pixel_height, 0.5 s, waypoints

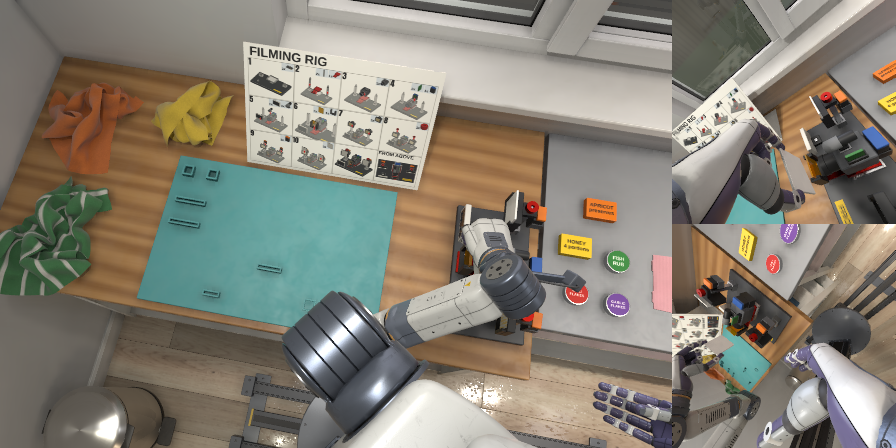R 456 860 -13, -94 -4 33, 4 97 24, 96, tips 15 -12 123, 21 106 124, 4 106 125, -13 107 122, -28 104 102. L 272 917 247, 0 100 0, -5 0 -100, 41, tips 16 -8 125, 14 -83 126, 7 -45 62, -10 -43 56, -22 -42 51. Base. Camera 1139, 0 95 31, 100 0 0

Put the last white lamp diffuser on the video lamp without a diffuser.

R621399278 L519301227499516499484t499487499i501513499m500500500r500500500l501500500
